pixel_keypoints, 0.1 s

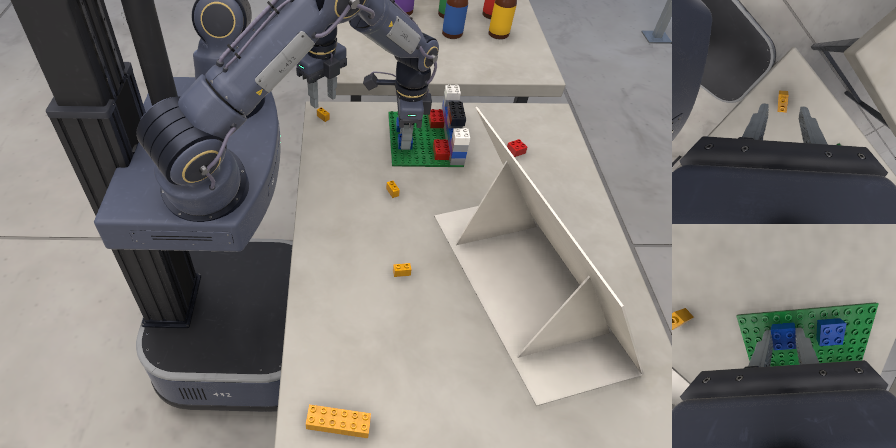R 157 -194 1276, 0 67 74, 2 -74 67, 30. L -31 -298 1330, 1 67 74, 76 -49 43, 42. Base. Camera 851, 0 -67 -75

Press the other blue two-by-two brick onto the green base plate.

R573310505567380513567372497 L485243500496303500476318500 B500500500
